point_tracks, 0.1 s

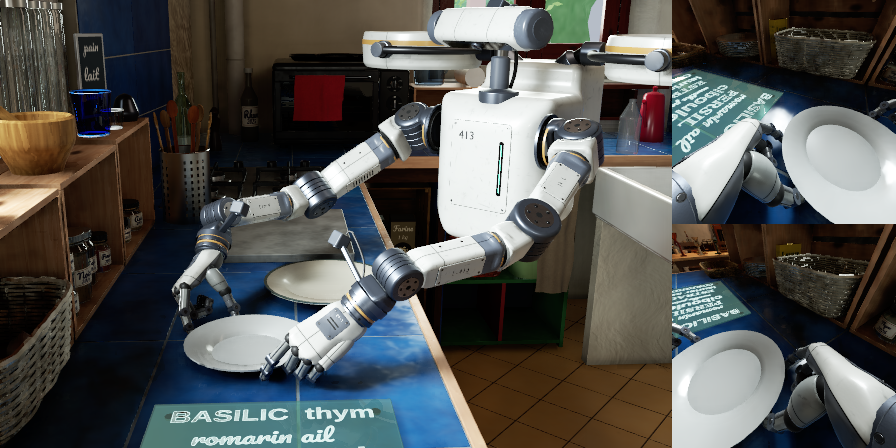R -211 175 1231, 39 90 -18, -76 20 -62, 46, tips 15 2 124, 19 91 125, 6 34 76, -9 33 67, -20 34 60. L -70 217 1088, -40 67 62, 69 -23 69, 45, tips 15 -3 125, 21 -91 126, 6 -35 76, -9 -33 67, -20 -34 60. Camera 518, 1 -96 -27
0: (187.8, 260.9, 1.253)
1: (228.8, 318.7, 1.251)
2: (195.7, 329.8, 1.210)
3: (0.015, 0.002, 0.124)
4: (0.019, 0.091, 0.125)
5: (0.006, 0.034, 0.076)
6: (-0.009, 0.033, 0.067)
7: (-0.020, 0.034, 0.060)
10: (319.8, 319.0, 1.013)
11: (304.5, 357.6, 1.110)
12: (273.3, 373.2, 1.065)
13: (0.015, -0.003, 0.125)
14: (0.021, -0.091, 0.126)
15: (0.006, -0.035, 0.076)
16: (-0.009, -0.033, 0.067)
17: (-0.020, -0.034, 0.060)

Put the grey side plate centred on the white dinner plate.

0: (187.7, 260.9, 1.253)
1: (228.8, 318.7, 1.252)
2: (195.4, 329.9, 1.210)
3: (0.015, 0.001, 0.124)
4: (0.021, 0.091, 0.125)
5: (0.006, 0.035, 0.075)
6: (-0.010, 0.033, 0.067)
7: (-0.019, 0.034, 0.060)
10: (319.7, 319.0, 1.013)
11: (304.5, 357.6, 1.110)
12: (273.2, 373.2, 1.065)
13: (0.016, -0.003, 0.125)
15: (0.006, -0.035, 0.075)
16: (-0.010, -0.032, 0.067)
17: (-0.019, -0.034, 0.060)
